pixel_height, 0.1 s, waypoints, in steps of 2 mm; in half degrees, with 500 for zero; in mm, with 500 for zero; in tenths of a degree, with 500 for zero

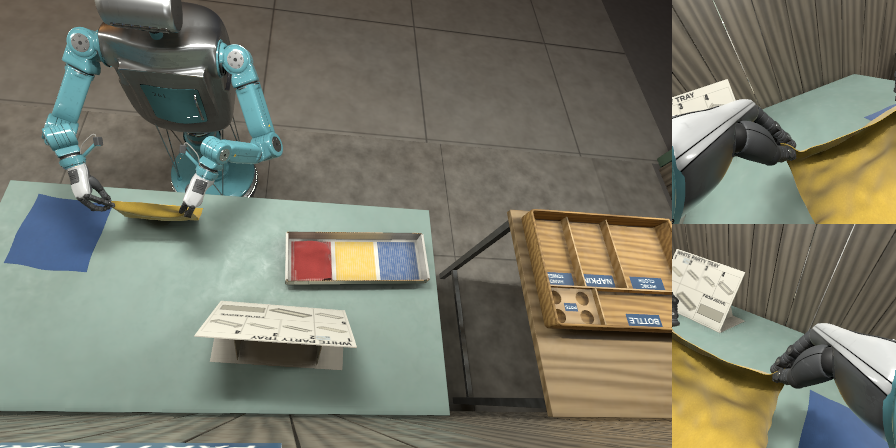R -566 1084 533, 47 87 -16, 0 -18 -98, 0, tips 14 42 125, 23 49 125, 4 51 126. L -344 1086 529, -46 87 -15, 1 18 98, 0, tips 13 -40 125, 21 -52 126, 4 -49 125. Base. Camera 2076, 11 90 42, 99 -13 0

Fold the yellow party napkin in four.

R109207490495500500500t503518493i497488495m501493497 L183212489495500501500t503480493i499514494m501505497 B501500500
